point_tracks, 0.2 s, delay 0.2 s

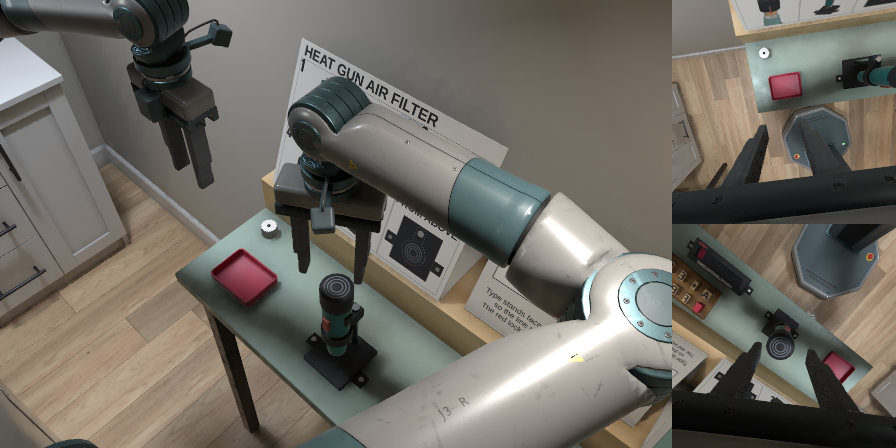R -6 60 783, 0 65 76, -97 -18 15, 67. L -216 -83 856, 0 65 76, 73 52 -45, 48. Camera 923, 0 -65 -76
0: (330.4, 208.2, 0.692)
1: (361.4, 272.4, 0.776)
2: (300.7, 260.2, 0.790)
10: (174.5, 104.0, 0.765)
11: (206.1, 179.1, 0.841)
12: (178.3, 157.9, 0.871)

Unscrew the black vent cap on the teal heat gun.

0: (335.5, 214.5, 0.709)
1: (350.2, 293.4, 0.775)
2: (321.7, 249.3, 0.825)
10: (174.4, 104.0, 0.765)
11: (206.0, 179.1, 0.840)
12: (178.2, 157.9, 0.871)
